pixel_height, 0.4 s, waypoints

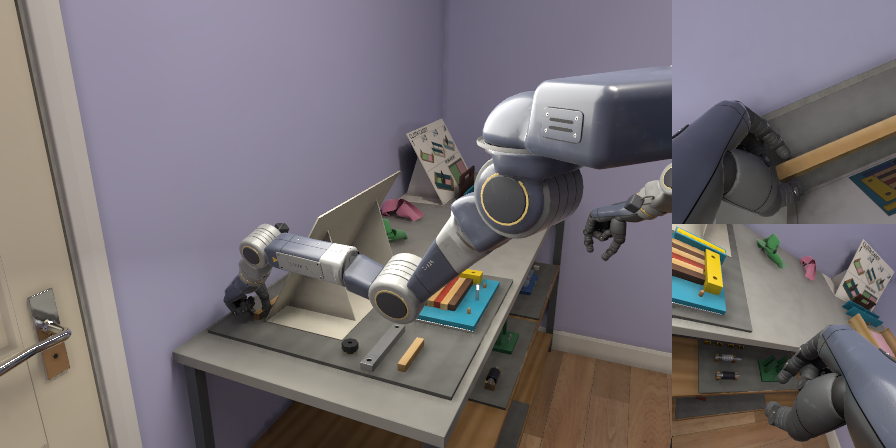R 558 453 1094, -9 98 16, -49 -18 85, 11, tips 15 29 124, 15 66 126, 6 44 74, -10 40 66, -21 40 59. L -197 570 1092, 26 93 25, 87 -12 -47, 13, tips 15 -27 125, 15 -67 126, 7 -43 74, -10 -40 66, -21 -39 59. Base. Camera 596, -1 32 95, 100 4 0

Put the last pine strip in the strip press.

R597250143500500500499t500500500i500501499m500500500r500500500l500500499 L258311024500500500492t500494500i500506500m500500499r500500500l500500500 B500500500
